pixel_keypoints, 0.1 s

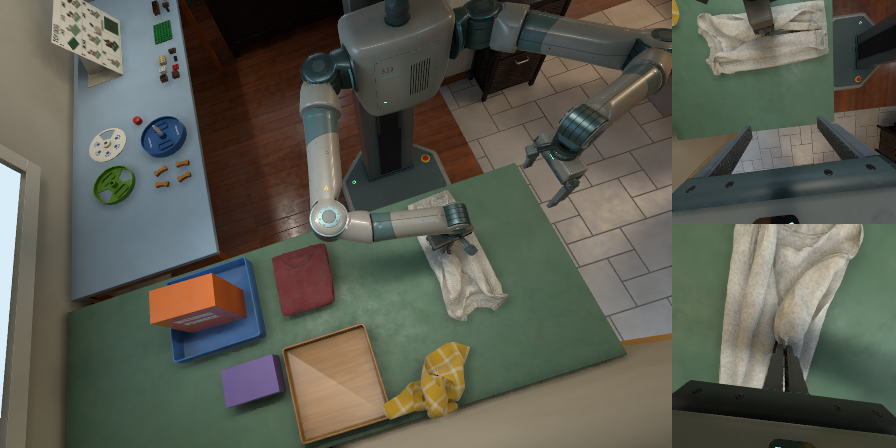R 361 81 1232, 16 37 91, -91 42 -1, 4. L 562 -112 1020, 16 37 91, -30 -86 40, 120. Base. Camera 1244, -16 -37 -91

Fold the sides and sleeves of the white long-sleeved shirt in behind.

R610516500608534500603536500 L718404500 B500500500
